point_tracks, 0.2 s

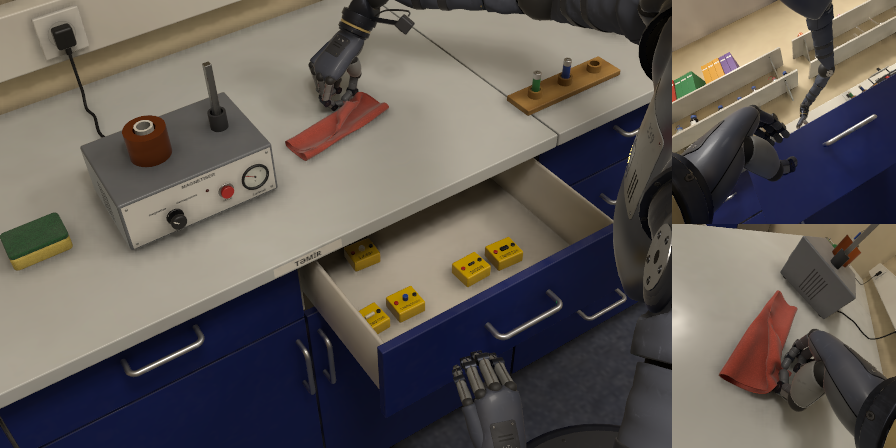R 9 -218 1563, 7 73 69, -75 49 -45, 0, tips 17 37 106, 19 51 108, 7 44 67, -10 40 60, -21 40 54. L 210 213 1179, -15 -38 91, 13 91 40, 32, tips 15 -23 124, 21 -70 125, 4 -70 125, -12 -70 122, -27 -72 109. Camera 1093, -7 -72 -69
0: (335.5, 49.7, 1.481)
1: (343.7, 103.4, 1.567)
2: (335.6, 108.0, 1.558)
3: (0.017, 0.037, 0.106)
4: (0.019, 0.051, 0.108)
5: (0.007, 0.044, 0.067)
6: (-0.010, 0.040, 0.060)
7: (-0.021, 0.040, 0.054)
10: (514.1, 426.0, 1.070)
11: (485.5, 389.9, 1.190)
12: (483.5, 359.0, 1.169)
13: (0.015, -0.023, 0.124)
14: (0.021, -0.070, 0.125)
15: (0.004, -0.070, 0.125)
16: (-0.012, -0.070, 0.122)
17: (-0.027, -0.072, 0.109)

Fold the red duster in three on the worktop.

0: (338.9, 45.1, 1.474)
1: (347.4, 98.9, 1.562)
2: (338.9, 103.4, 1.553)
3: (0.018, 0.043, 0.104)
4: (0.020, 0.046, 0.105)
5: (0.007, 0.044, 0.064)
6: (-0.010, 0.041, 0.057)
7: (-0.021, 0.040, 0.053)
10: (513.7, 425.7, 1.070)
11: (485.2, 389.6, 1.190)
12: (483.1, 359.0, 1.169)
